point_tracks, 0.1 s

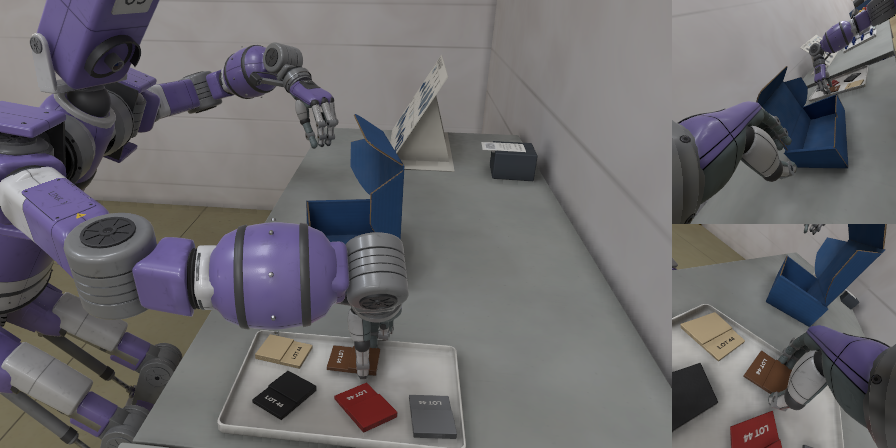R 41 185 797, -1 91 42, 13 -42 90, 47, tips 15 15 124, 24 78 126, 6 77 125, -10 41 62. L -37 -178 1205, 19 97 14, -56 -1 83, 26, tips 15 -26 124, 24 -67 125, 6 -67 125, -10 -40 66. Base. Camera 1300, 1 -91 -41
0: (366.7, 280.2, 0.746)
1: (362.1, 368.7, 0.766)
2: (366.1, 338.9, 0.827)
3: (0.015, 0.015, 0.124)
4: (0.024, 0.078, 0.126)
5: (0.006, 0.077, 0.125)
6: (-0.010, 0.041, 0.062)
10: (306.8, 83.6, 1.189)
11: (312.3, 141.1, 1.224)
12: (323.8, 138.6, 1.186)
13: (0.015, -0.026, 0.124)
14: (0.024, -0.067, 0.125)
15: (0.006, -0.067, 0.125)
16: (-0.010, -0.040, 0.066)
base: (0.000, 0.000, 0.000)

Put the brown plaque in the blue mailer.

0: (365.5, 260.6, 0.740)
1: (361.1, 346.9, 0.767)
2: (364.9, 324.7, 0.814)
3: (0.016, 0.030, 0.122)
4: (0.024, 0.070, 0.124)
5: (0.006, 0.069, 0.124)
6: (-0.010, 0.041, 0.059)
10: (306.7, 83.5, 1.189)
11: (312.3, 140.9, 1.224)
12: (323.6, 138.4, 1.186)
13: (0.015, -0.025, 0.124)
